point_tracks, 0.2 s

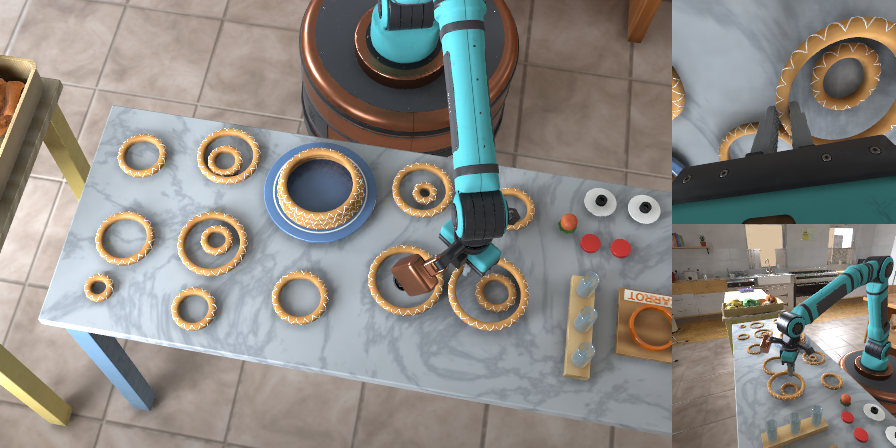R 246 80 1719, 0 43 90, 68 66 -32, 16. Camera 1620, -1 -43 -90
0: (470.7, 238.5, 1.611)
1: (455.6, 258.0, 1.725)
2: (468.9, 270.4, 1.713)

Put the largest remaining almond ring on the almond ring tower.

0: (471.5, 227.7, 1.576)
1: (457.4, 249.6, 1.689)
2: (468.9, 260.0, 1.680)
